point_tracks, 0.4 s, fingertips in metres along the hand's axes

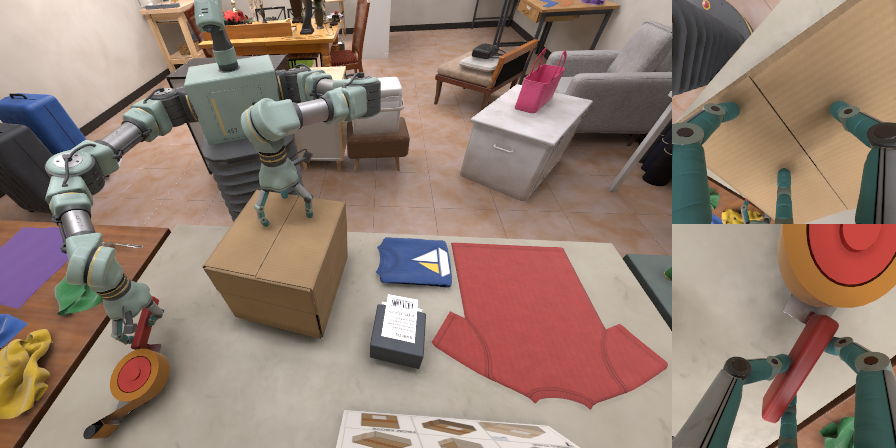R -473 251 764, 6 71 70, -100 7 1, 52, tips 0 0 141, 39 32 148, -40 32 148. L -129 -39 775, 6 70 71, 95 18 -26, 110, tips 0 63 147, 53 -31 146, -55 -32 147. Base. Camera 1561, -7 -70 -71
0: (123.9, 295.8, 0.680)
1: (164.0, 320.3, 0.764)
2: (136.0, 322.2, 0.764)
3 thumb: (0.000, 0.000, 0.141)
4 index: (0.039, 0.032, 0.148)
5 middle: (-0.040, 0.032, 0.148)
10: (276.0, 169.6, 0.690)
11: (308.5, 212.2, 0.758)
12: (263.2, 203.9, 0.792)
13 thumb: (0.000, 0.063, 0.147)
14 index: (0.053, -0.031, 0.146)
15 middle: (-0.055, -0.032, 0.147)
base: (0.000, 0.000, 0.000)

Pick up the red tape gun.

0: (127.4, 298.9, 0.689)
1: (166.0, 322.6, 0.773)
2: (139.9, 324.4, 0.774)
3 thumb: (0.000, 0.017, 0.128)
4 index: (0.035, 0.019, 0.148)
5 middle: (-0.034, 0.020, 0.147)
10: (277.0, 172.4, 0.694)
11: (308.6, 214.2, 0.764)
12: (264.9, 206.0, 0.796)
13 thumb: (0.000, 0.061, 0.147)
14 index: (0.052, -0.030, 0.148)
15 middle: (-0.052, -0.030, 0.147)
